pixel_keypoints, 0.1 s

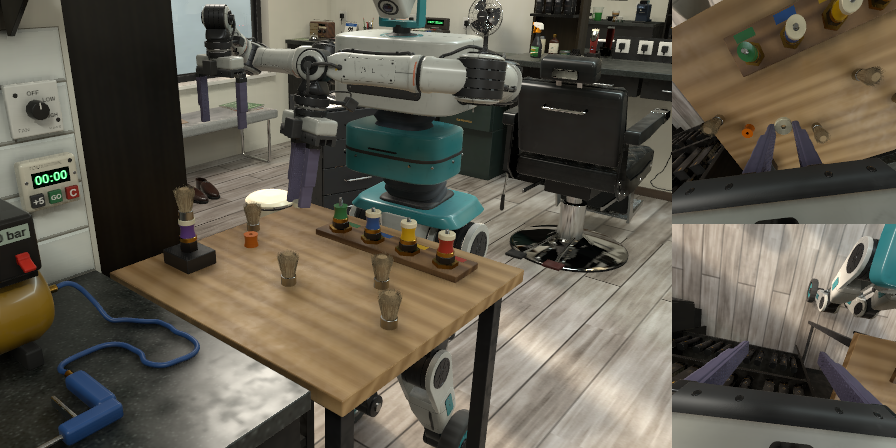R -296 -272 1652, 0 93 37, 80 23 -56, 128. L -74 -50 1246, -14 95 27, 57 30 -76, 32. Base. Camera 542, 0 -93 -37

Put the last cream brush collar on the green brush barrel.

R384275500 L484365529479453539473450519
